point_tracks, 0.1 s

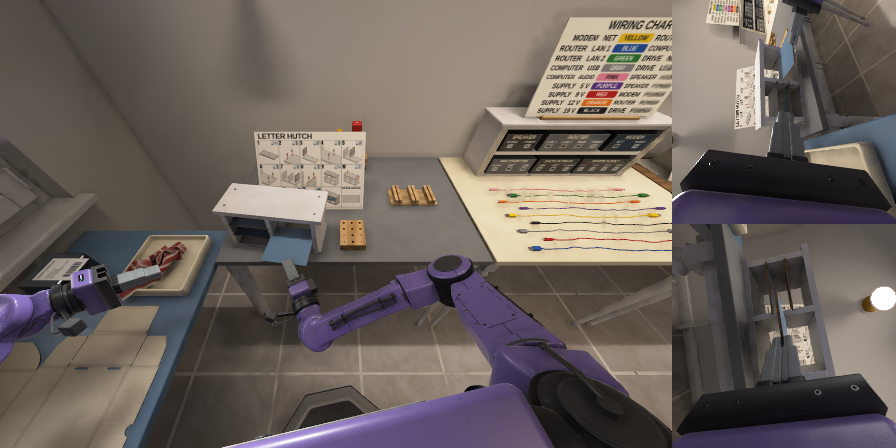R -141 120 662, -45 -66 60, 0 -67 -75, 3. L -437 117 539, 72 -25 64, -24 78 57, 0. Base. Head -10 48. Camera 659, 0 -67 -74
0: (302.0, 298.6, 0.591)
1: (287.8, 265.6, 0.671)
2: (286.5, 261.5, 0.654)
10: (80.9, 294.3, 0.462)
11: (154.3, 274.3, 0.545)
12: (152.4, 268.8, 0.533)
base: (0.000, 0.000, 0.000)
head: (-0.176, 0.839)

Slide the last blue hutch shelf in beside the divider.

0: (302.5, 296.6, 0.594)
1: (288.1, 263.7, 0.672)
2: (287.1, 260.1, 0.657)
10: (81.0, 294.3, 0.462)
11: (154.3, 274.3, 0.545)
12: (152.4, 268.7, 0.533)
